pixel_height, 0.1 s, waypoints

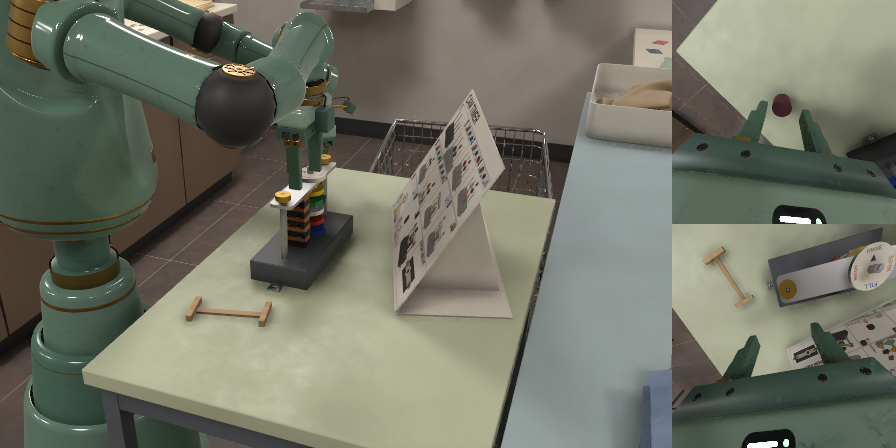R -47 445 1093, 0 100 0, 35 0 94, 72. L -38 614 1522, 0 100 0, 36 0 -93, 46. Base. Camera 662, 0 44 90, 100 0 0

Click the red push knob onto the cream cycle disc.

R300195214499500500500 L317169047500501500500 B500500500
